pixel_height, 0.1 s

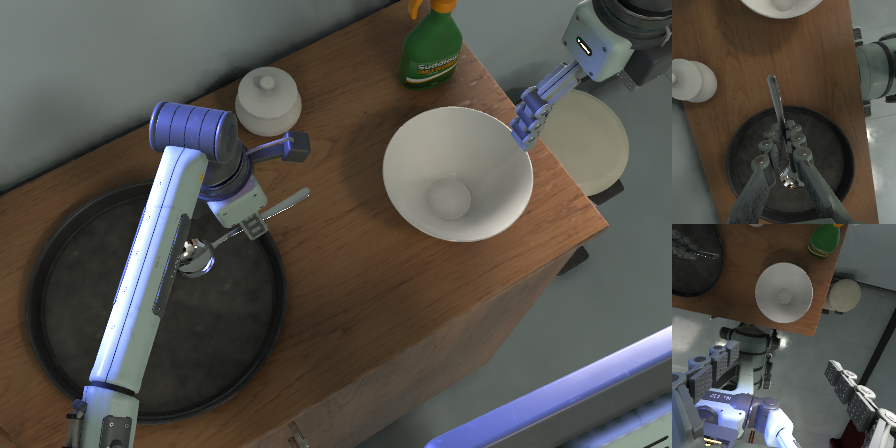R 257 710 429, 0 100 0, 85 0 53, 116. L -61 918 401, 15 98 9, 53 0 -85, 6. Camera 1058, 4 92 40, 100 -4 0

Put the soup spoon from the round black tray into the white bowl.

R575110347 L290200156506501492494
